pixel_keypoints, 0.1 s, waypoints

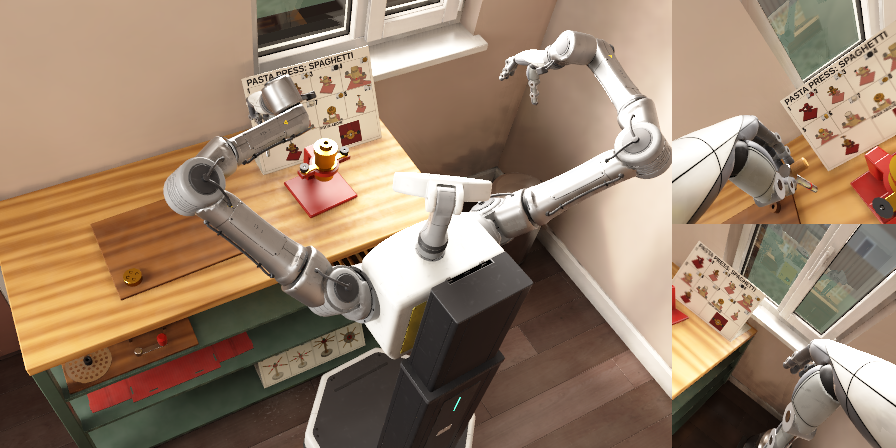R 510 -379 1884, -6 62 78, -51 -69 51, 104, tips 9 -10 133, 25 112 135, 7 113 135, -11 113 131. L -185 -259 1802, -7 62 78, 52 69 -50, 14, tips 16 -35 134, 26 -64 135, 7 -65 136, -11 -46 60. Base. Camera 1554, 6 -62 -78

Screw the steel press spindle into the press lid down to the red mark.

R693244500695316500666277500 L450285492450343494447335490t501484495i499506498m499508497r500500500 B500500501
